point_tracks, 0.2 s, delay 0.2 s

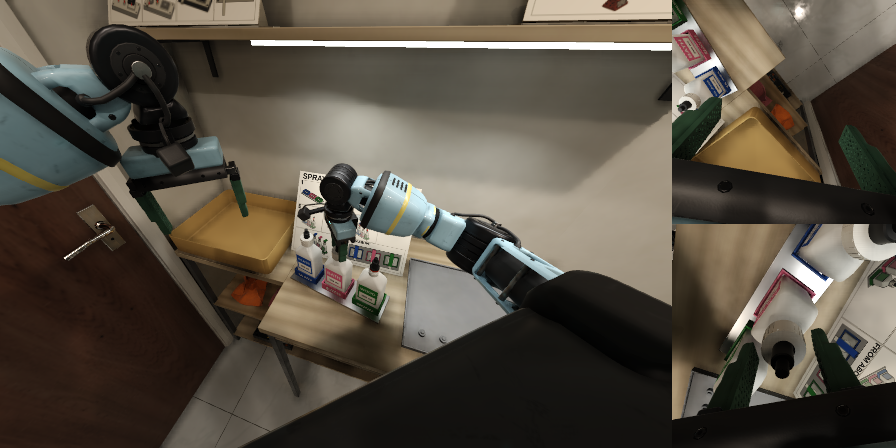R 8 72 622, 0 76 65, -31 -61 73, 50. L -219 -12 378, 0 76 65, -93 24 -28, 110. Base. Camera 639, 0 -76 -65
0: (338.1, 214.8, 0.545)
1: (342.1, 258.0, 0.597)
2: (333.9, 240.4, 0.648)
10: (171.5, 145.6, 0.301)
11: (161.0, 225.1, 0.360)
12: (245.2, 207.1, 0.397)
base: (0.000, 0.000, 0.000)

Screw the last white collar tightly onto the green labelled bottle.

0: (356.8, 197.2, 0.495)
1: (362.0, 245.4, 0.549)
2: (346.5, 228.0, 0.598)
10: (171.4, 145.4, 0.301)
11: (160.9, 225.0, 0.360)
12: (245.2, 206.9, 0.397)
